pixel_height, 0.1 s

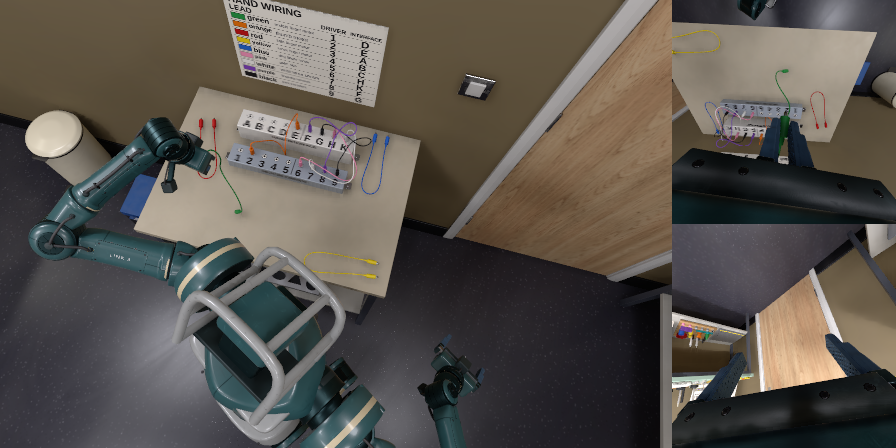R 388 1245 91, 52 71 48, -68 0 73, 110. L -298 961 514, 10 97 22, -90 0 43, 12. Base. Camera 1344, 3 93 35, 100 -3 0

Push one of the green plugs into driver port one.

R463354099 L210166351508501496488 B500500500
